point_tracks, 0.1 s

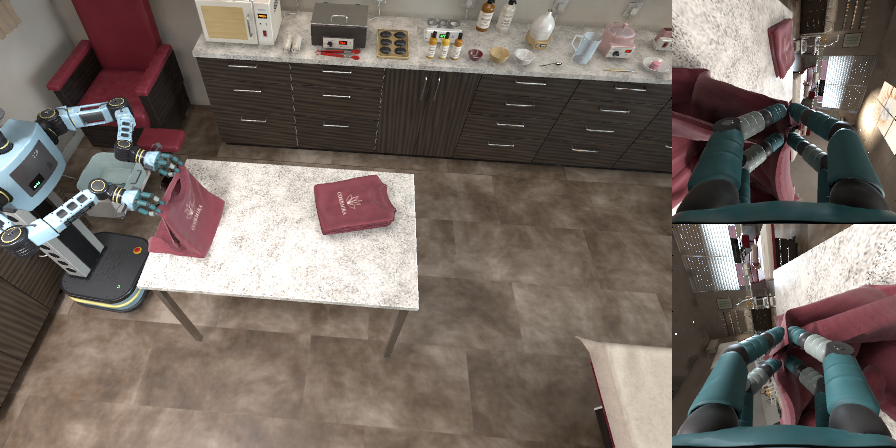R -684 -62 1550, 93 31 22, -35 47 81, 0, tips 18 -5 131, 19 10 132, -19 7 131, -19 -9 132. L -656 -231 1665, 93 30 21, 34 -47 -82, 0, tips 19 11 129, 19 -5 127, -19 -8 128, -19 10 129. Base. Camera 1540, 1 -56 -83
0: (126.7, 197.0, 1.524)
1: (158.8, 205.6, 1.542)
2: (158.8, 208.2, 1.558)
3: (0.018, -0.005, 0.131)
4: (0.019, 0.010, 0.132)
5: (-0.019, 0.007, 0.131)
6: (-0.019, -0.009, 0.132)
10: (148.2, 158.0, 1.639)
11: (177.8, 166.3, 1.657)
12: (177.7, 169.1, 1.673)
13: (0.019, 0.011, 0.129)
14: (0.019, -0.005, 0.127)
15: (-0.019, -0.008, 0.128)
16: (-0.019, 0.010, 0.129)
base: (0.000, 0.000, 0.000)

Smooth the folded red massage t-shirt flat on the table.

0: (126.4, 196.9, 1.524)
1: (158.5, 205.6, 1.542)
2: (158.6, 208.2, 1.558)
3: (0.018, 0.019, 0.117)
4: (0.019, -0.024, 0.110)
5: (-0.019, -0.025, 0.109)
6: (-0.019, 0.025, 0.109)
10: (148.1, 157.8, 1.639)
11: (177.7, 166.2, 1.657)
12: (177.6, 169.0, 1.673)
13: (0.018, -0.006, 0.121)
14: (0.019, 0.016, 0.114)
15: (-0.019, 0.016, 0.113)
16: (-0.019, -0.017, 0.112)
